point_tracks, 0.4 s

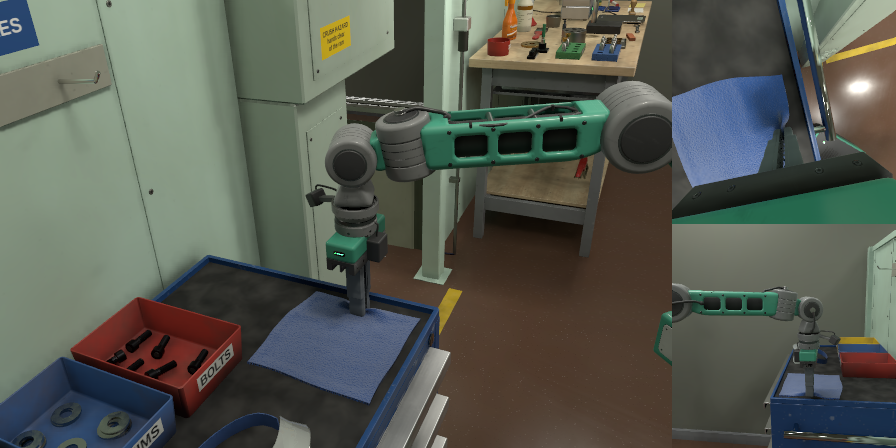R 38 131 989, 5 87 48, 47 -45 76, 5. Camera 1564, -6 -88 -48
0: (355.7, 240.2, 0.931)
1: (355.1, 308.5, 0.979)
2: (362.0, 299.9, 0.999)

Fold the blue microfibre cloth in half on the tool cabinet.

0: (354.2, 244.2, 0.929)
1: (353.8, 312.8, 0.977)
2: (360.9, 303.8, 0.996)
